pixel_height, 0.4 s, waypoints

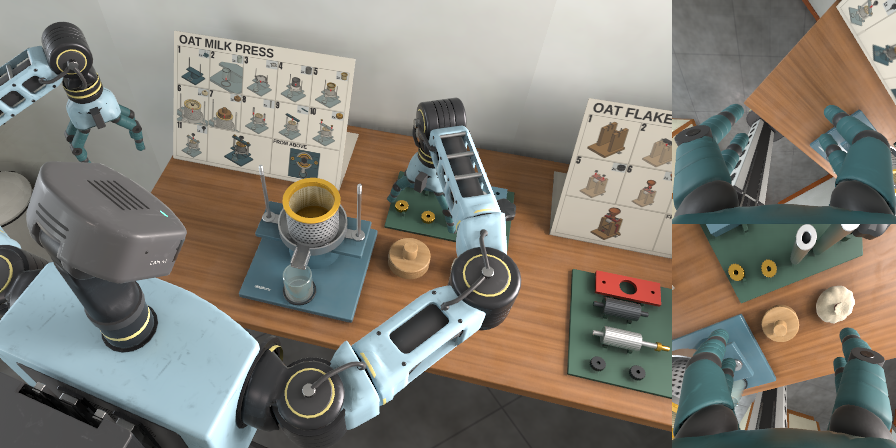R 157 910 728, -1 100 -1, 82 0 -57, 112, tips 18 -66 132, 19 67 132, -19 67 131, -19 -66 131. L -437 813 796, 0 100 0, 87 0 49, 84, tips 18 50 131, 19 -50 131, -19 -50 131, -19 50 131. Base. Camera 1083, -1 80 60, 100 2 0

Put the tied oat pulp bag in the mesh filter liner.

R481236112501481499500t500500500i500500500m500500500r500500500 L110147271500500500499t500500500i500500501m500500500r500500500 B500500500
